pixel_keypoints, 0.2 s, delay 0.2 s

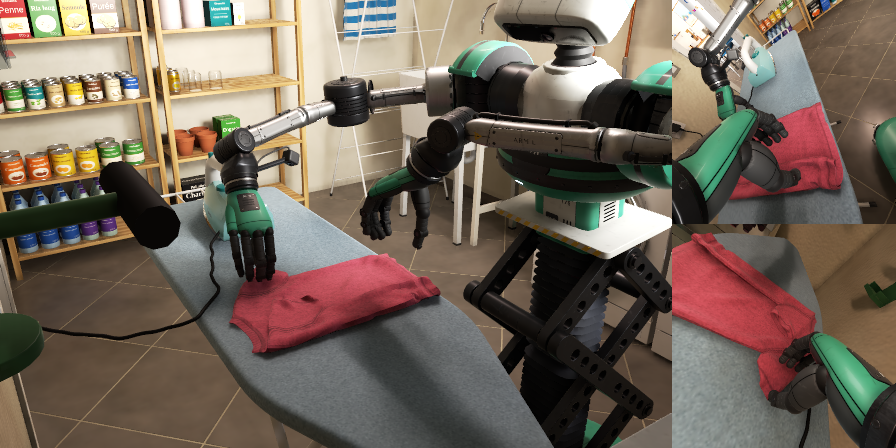R -133 76 1086, 1 92 38, 33 36 -87, 44, tips 15 17 125, 21 76 125, 4 77 125, -13 77 122, -28 79 110. L 106 18 994, 3 92 39, 70 26 -66, 51, tips 15 -14 124, 21 -80 125, 4 -80 125, -12 -81 121, -28 -83 109. Base. Camera 1388, -2 -92 -38

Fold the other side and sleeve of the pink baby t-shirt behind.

R421473502421555500429577504i500501500m500500500r500500500l500500500 L564410500582525498546505502t500500500i500500500m500500500r500500500 B500500500
